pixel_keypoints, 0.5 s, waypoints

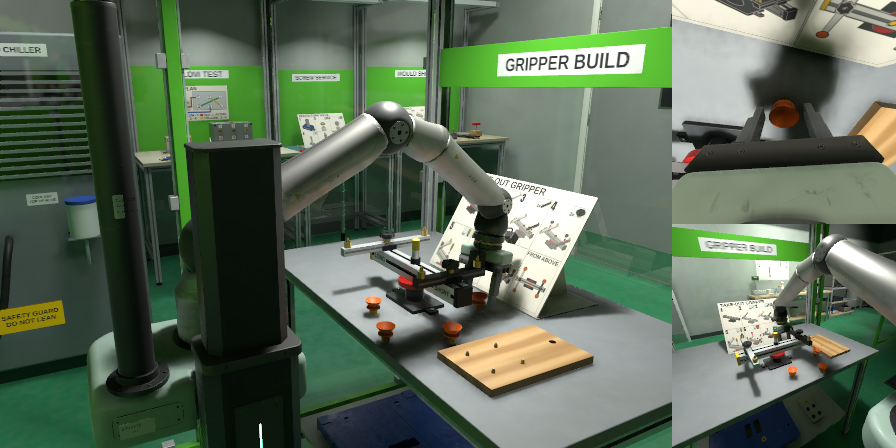R 333 172 1231, -12 98 15, 66 19 -73, 56. Base. Camera 518, -1 -97 -26

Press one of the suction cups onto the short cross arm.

R649534500633605490649613510 B499500500
